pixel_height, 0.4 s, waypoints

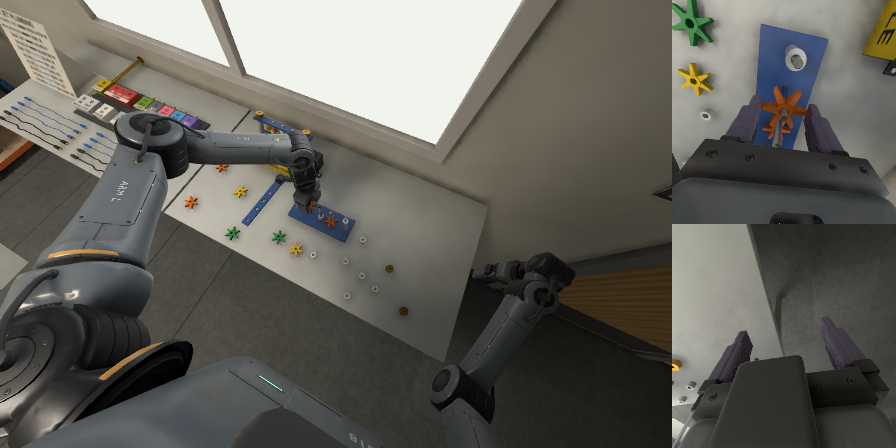R 510 748 90, 0 100 0, 89 0 -46, 94. L -97 751 371, 0 100 -1, 45 1 89, 57. Base. Head 28 69. Camera 850, 0 93 36, 100 0 0

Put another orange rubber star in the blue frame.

R491281101 L310209046501500499496
